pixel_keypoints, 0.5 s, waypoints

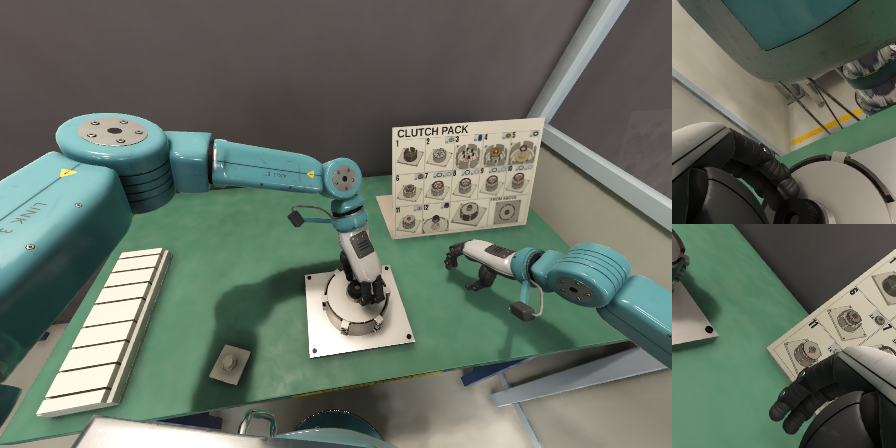R 283 114 543, -5 59 80, -43 -74 52, 40, tips 15 19 124, 23 74 125, 7 74 125. L 44 127 488, -1 67 74, -54 -63 57, 39, tips 15 -20 124, 24 -74 126, 6 -74 125. Base. Camera 545, 0 -68 -74

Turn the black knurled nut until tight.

R653533500632589503615559497t500500500i500500500m500500500 L526539500507588472533595527t500500500i500500500m500500500
